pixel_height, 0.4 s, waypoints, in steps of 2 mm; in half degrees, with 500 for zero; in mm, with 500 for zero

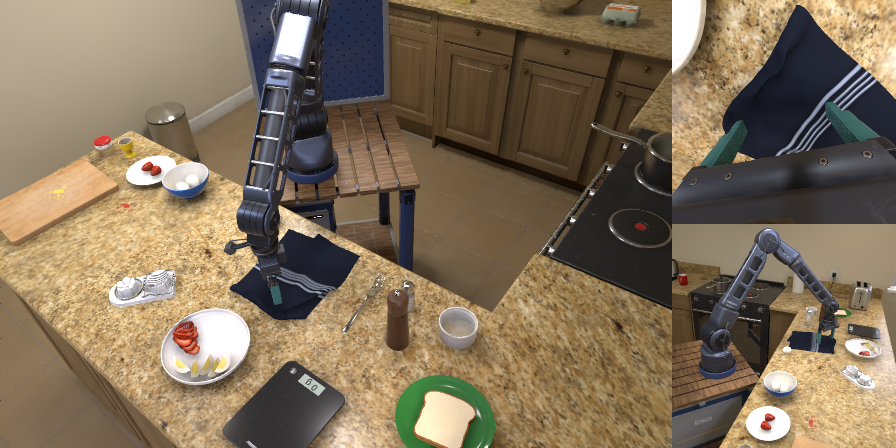R -239 1012 918, 0 100 0, -25 0 97, 110. Camera 1965, -5 67 74, 100 8 0

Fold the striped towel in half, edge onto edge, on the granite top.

R280271477500548500500
